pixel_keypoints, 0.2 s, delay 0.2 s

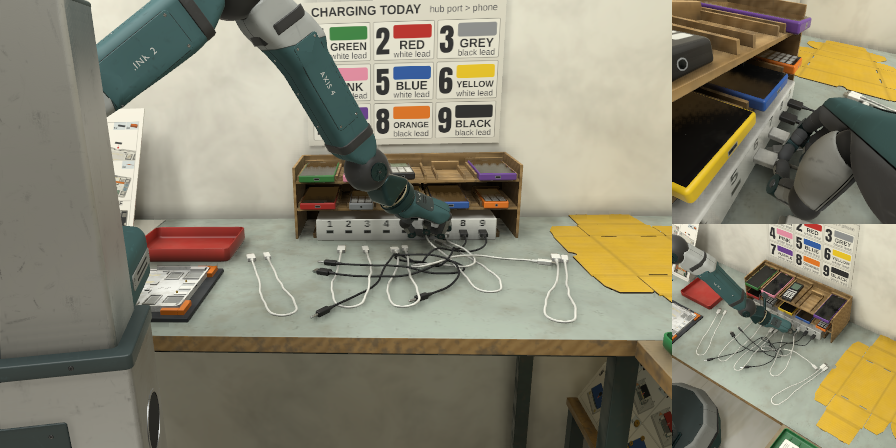R 178 28 1092, 6 65 76, 100 -1 -7, 0, tips 18 37 106, 19 52 107, 7 45 63. Base. Camera 1178, -3 -96 -29

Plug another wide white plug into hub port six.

R593458501580520501597520501t500489502i498516500m500500507
